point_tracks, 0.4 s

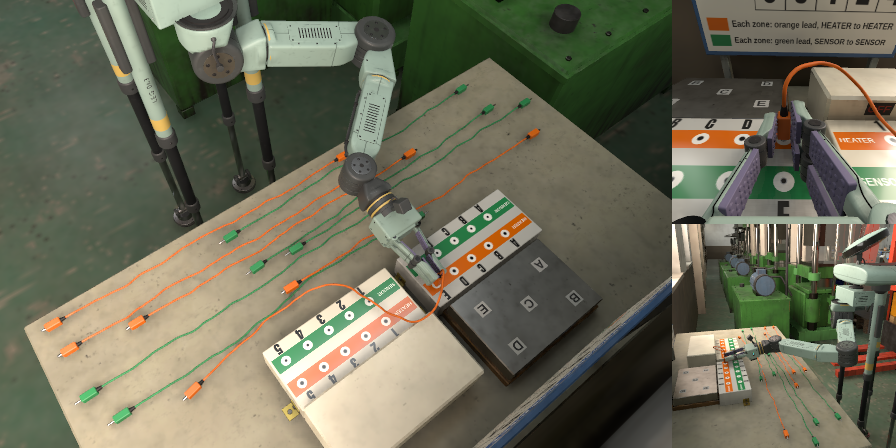R 186 90 1020, 58 78 -23, -80 50 -33, 13. Base. Camera 1009, 1 -52 -86
0: (394.0, 221.5, 1.048)
1: (438.5, 265.5, 1.026)
2: (425.8, 274.6, 1.015)
base: (0.000, 0.000, 0.000)

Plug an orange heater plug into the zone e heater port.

0: (393.9, 223.2, 1.053)
1: (435.3, 269.2, 1.031)
2: (427.5, 274.8, 1.024)
